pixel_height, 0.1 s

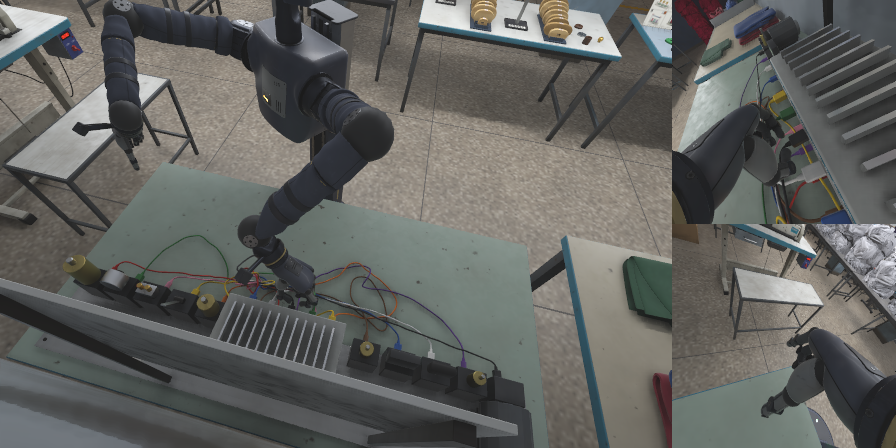R -595 720 735, -13 99 -9, -58 0 81, 72, tips 15 -13 123, 15 105 124, 6 44 74, -10 40 66, -21 39 59. L -58 765 287, -7 97 -25, -97 0 25, 9, tips 18 -30 106, 18 -63 108, 6 -43 74, -10 -41 65, -21 -39 59. Base. Camera 862, 4 82 57, 100 -5 0

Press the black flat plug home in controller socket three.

R129154142500500500499t500500500m500500500r500500500l500500499 L295302100500500500499t499499500i500500500m500500501r500500501l500500500 B500500500
